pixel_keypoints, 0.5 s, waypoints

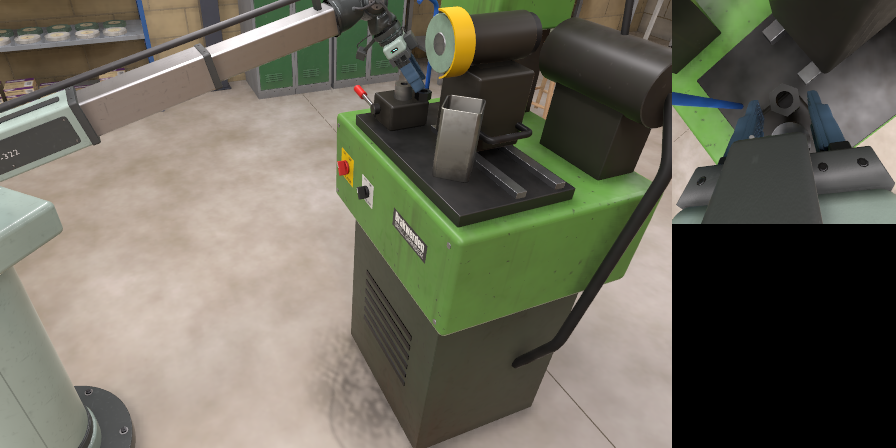R 205 -356 1228, 58 71 41, -15 58 -80, 52. Camera 1494, 1 -81 -59

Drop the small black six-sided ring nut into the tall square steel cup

R561239510
